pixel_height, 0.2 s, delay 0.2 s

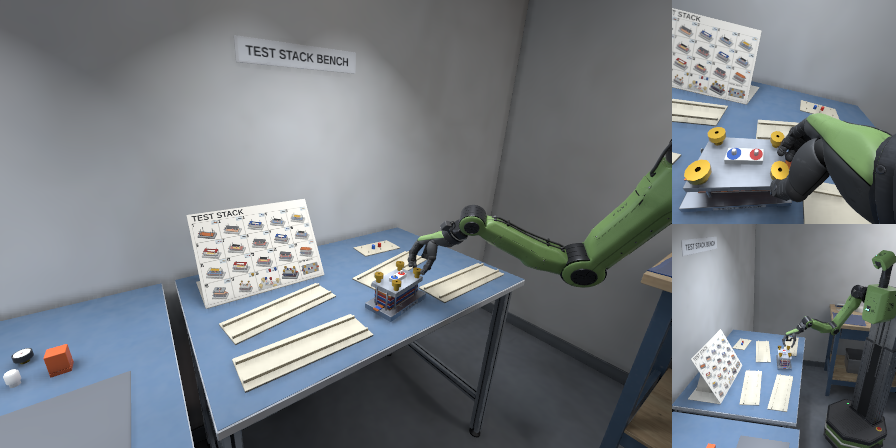R 261 437 864, -33 94 -13, -37 0 93, 35, tips 14 22 124, 24 72 125, 7 72 125, -10 40 66. Base. Camera 559, 0 32 95, 100 -1 0

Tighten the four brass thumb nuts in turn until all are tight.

R412264139520462486500t500500500i500500500m500500500r500500500
